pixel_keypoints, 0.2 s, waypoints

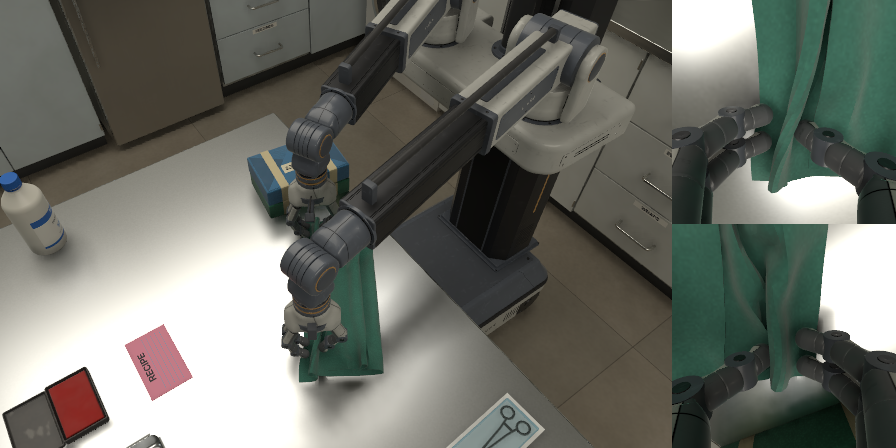R -45 9 1180, 0 64 77, -100 2 -1, 15, tips 0 -16 143, 12 16 144, -12 17 144. L -39 218 1007, 0 64 77, 100 -1 1, 15, tips 0 16 143, 12 -16 144, -12 -17 144. Camera 1810, 0 -64 -77

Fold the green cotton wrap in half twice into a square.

R475447502484505502472506502t500506498i500494499m500494499 L476629502484681502472682502t500493498i500506499m500506499
